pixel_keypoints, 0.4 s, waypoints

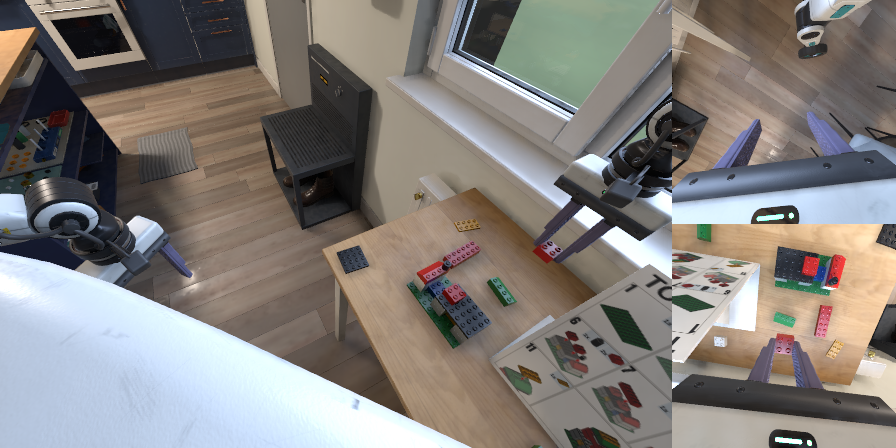R 405 44 499, 1 62 79, -47 -69 55, 31. L -340 138 540, 0 61 79, -38 73 -56, 86. Base. Head 22 52. Camera 592, 0 -61 -79

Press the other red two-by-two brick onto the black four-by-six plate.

R706503527676572530660548515 L297556500 B500500500
